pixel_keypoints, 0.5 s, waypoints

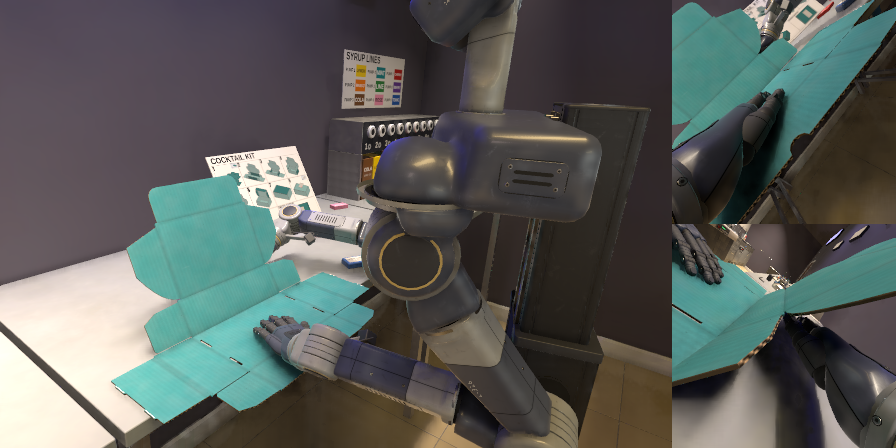R -232 162 1073, -30 95 -8, -50 -23 -84, 30, tips 55 104 75, 27 143 97, 4 154 102, -18 145 97, -40 122 85. L -90 284 847, -20 78 59, 40 62 -68, 31, tips 56 -104 74, 27 -144 96, 4 -155 100, -18 -146 97, -40 -123 85. Base. Camera 1368, 4 -95 -31

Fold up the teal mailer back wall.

R425528491418597494403593488t501500500i501501499m500500500r501500501l500500501 L462656504458726507453703496t500500499i500505506m500507508r499504505l500500500 B500500500
